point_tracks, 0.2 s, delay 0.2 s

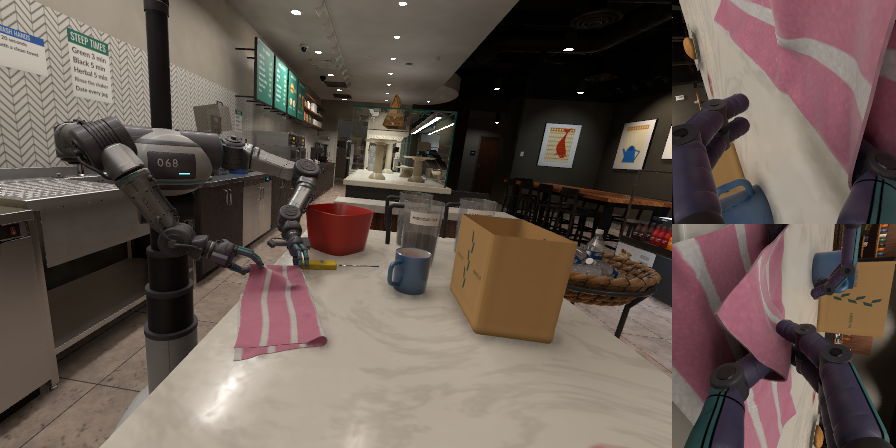R -172 92 682, 89 35 30, 40 -91 -13, 0, tips 0 -2 97, 8 1 98, -8 1 98. L -82 108 727, 27 70 -66, -25 71 66, 39, tips 0 26 96, 8 -25 97, -8 -25 96. Camera 1176, 8 -97 -22
0: (202.2, 246.7, 0.647)
1: (255.6, 268.6, 0.684)
2: (259.0, 260.5, 0.681)
3: (0.000, -0.002, 0.097)
4: (0.008, 0.001, 0.098)
5: (-0.008, 0.001, 0.098)
10: (291.4, 232.3, 0.806)
11: (298.3, 276.5, 0.746)
12: (302.6, 261.0, 0.707)
13: (0.000, 0.026, 0.096)
14: (0.008, -0.025, 0.097)
15: (-0.008, -0.025, 0.096)

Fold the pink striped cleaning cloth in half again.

0: (203.6, 250.6, 0.649)
1: (256.7, 272.2, 0.686)
2: (260.0, 264.2, 0.683)
3: (0.000, 0.016, 0.085)
4: (0.008, -0.016, 0.088)
5: (-0.008, -0.015, 0.088)
10: (294.5, 232.1, 0.808)
11: (301.4, 276.4, 0.748)
12: (306.0, 261.1, 0.709)
14: (0.008, -0.024, 0.097)
